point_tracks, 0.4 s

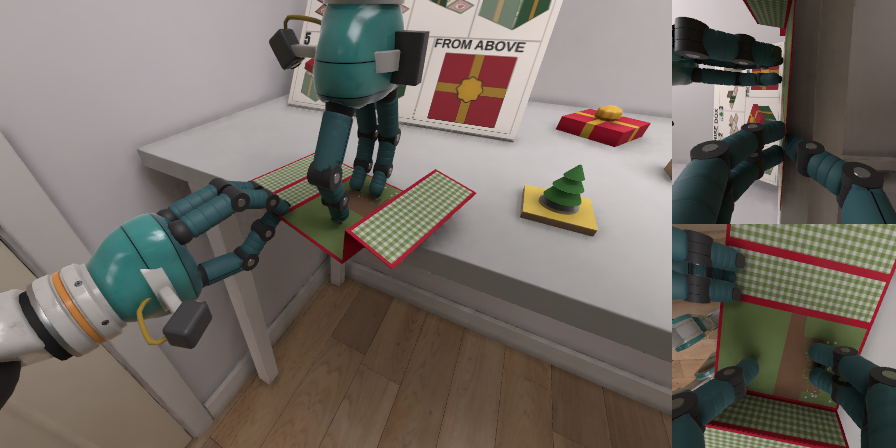R 18 -32 279, 0 79 61, 50 -53 69, 41, tips 0 -29 146, 12 28 147, -12 28 147. L -68 -13 292, 68 -45 58, 0 79 61, 0, tips 0 7 145, 12 -6 146, -12 -6 147. Base. Head 8 38. Camera 169, 0 -79 -62
0: (360.2, 48.4, 0.205)
1: (338.3, 205.9, 0.258)
2: (366.4, 177.8, 0.299)
3: (0.000, -0.029, 0.146)
4: (0.012, 0.028, 0.147)
5: (-0.012, 0.028, 0.147)
10: (144.0, 274.2, 0.222)
11: (270.3, 217.7, 0.298)
12: (267.6, 201.8, 0.285)
13: (0.000, 0.007, 0.145)
14: (0.012, -0.006, 0.146)
15: (-0.012, -0.006, 0.147)
base: (0.000, 0.000, 0.000)
head: (0.138, 0.663)

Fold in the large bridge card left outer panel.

0: (365.1, 45.5, 0.214)
1: (343.0, 198.0, 0.267)
2: (369.6, 171.8, 0.309)
3: (0.000, -0.030, 0.146)
5: (-0.012, 0.029, 0.147)
10: (146.5, 284.1, 0.216)
11: (268.5, 219.5, 0.296)
12: (265.6, 203.6, 0.284)
13: (0.000, -0.004, 0.140)
14: (0.012, 0.003, 0.142)
15: (-0.012, 0.005, 0.142)
head: (0.135, 0.662)
